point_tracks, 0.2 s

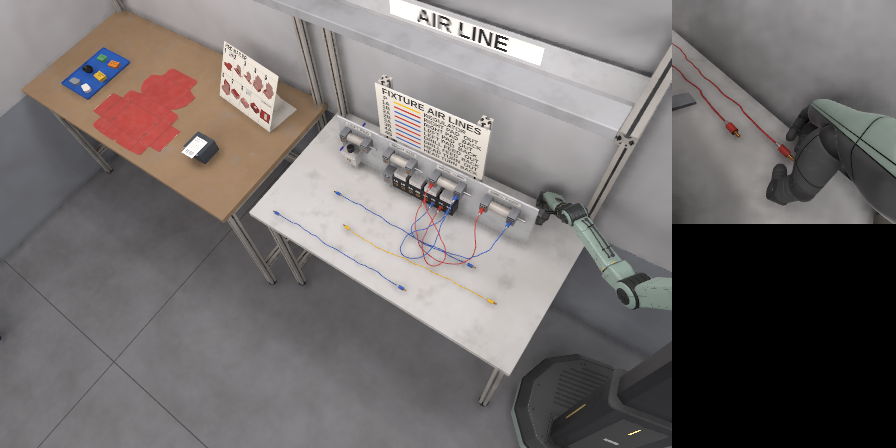R 834 -47 2106, -19 42 89, 22 -86 46, 28, tips 22 23 129, 22 89 131, 8 53 89, -13 48 79. Base. Camera 1925, -15 -49 -86
0: (552.3, 198.1, 2.000)
1: (535.7, 216.6, 2.095)
2: (536.1, 206.7, 2.117)
3: (0.022, 0.023, 0.129)
4: (0.022, 0.089, 0.131)
5: (0.008, 0.053, 0.089)
6: (-0.013, 0.048, 0.079)
base: (0.000, 0.000, 0.000)

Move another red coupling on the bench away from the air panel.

0: (552.0, 198.2, 2.004)
1: (535.5, 216.7, 2.099)
2: (535.9, 206.7, 2.122)
3: (0.022, 0.024, 0.129)
5: (0.008, 0.052, 0.089)
